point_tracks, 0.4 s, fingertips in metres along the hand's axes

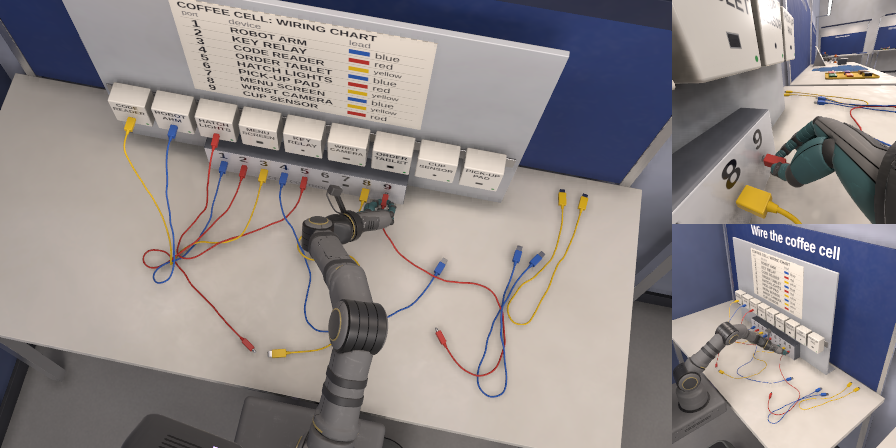R 104 -47 1847, 20 -45 87, 97 24 -9, 0, tips 10 31 104, 13 49 105, 5 38 53. Base. Camera 1755, 0 -37 -93
0: (374.1, 226.3, 1.742)
1: (378.1, 200.4, 1.848)
2: (387.0, 202.6, 1.846)
3 thumb: (0.010, 0.031, 0.104)
4 index: (0.013, 0.049, 0.105)
5 middle: (0.005, 0.038, 0.053)
base: (0.000, 0.000, 0.000)

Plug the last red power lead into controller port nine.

0: (374.6, 223.5, 1.745)
1: (378.3, 197.6, 1.850)
2: (387.2, 199.7, 1.849)
3 thumb: (0.017, 0.059, 0.090)
4 index: (0.019, 0.021, 0.089)
